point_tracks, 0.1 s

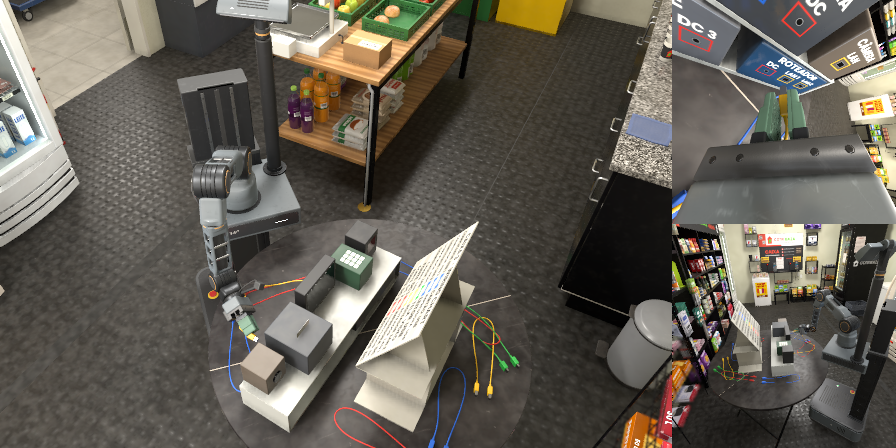R -259 322 1677, 52 80 -29, -27 -16 -95, 12. Base. Camera 1535, 1 -70 -72
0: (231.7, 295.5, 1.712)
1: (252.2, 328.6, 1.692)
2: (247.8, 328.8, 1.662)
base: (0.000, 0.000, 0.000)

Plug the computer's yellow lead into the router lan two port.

0: (228.4, 302.8, 1.707)
1: (246.5, 336.7, 1.674)
2: (244.1, 336.1, 1.655)
